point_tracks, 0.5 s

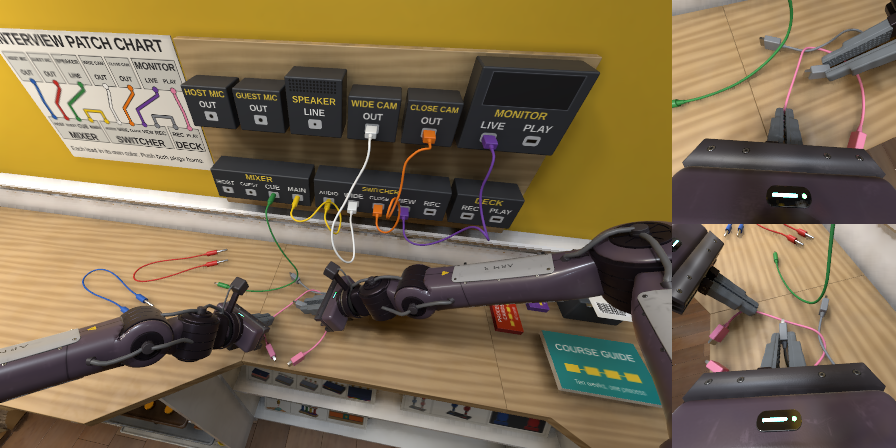R -65 193 683, -73 25 64, 36 -65 67, 11. L -161 223 676, 36 18 91, 82 40 -41, 2. Base. Head -2 44. Camera 657, 0 -72 -70
0: (345.5, 300.6, 0.607)
1: (304.5, 310.3, 0.673)
2: (310.1, 299.4, 0.694)
10: (230.1, 326.0, 0.566)
11: (269.3, 321.1, 0.671)
12: (262.5, 316.2, 0.680)
base: (0.000, 0.000, 0.000)
head: (-0.042, 0.768)

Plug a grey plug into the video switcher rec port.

0: (352.0, 311.8, 0.580)
1: (309.7, 318.7, 0.650)
2: (313.3, 311.1, 0.663)
10: (207.3, 327.4, 0.558)
11: (252.7, 324.4, 0.659)
12: (247.3, 319.0, 0.668)
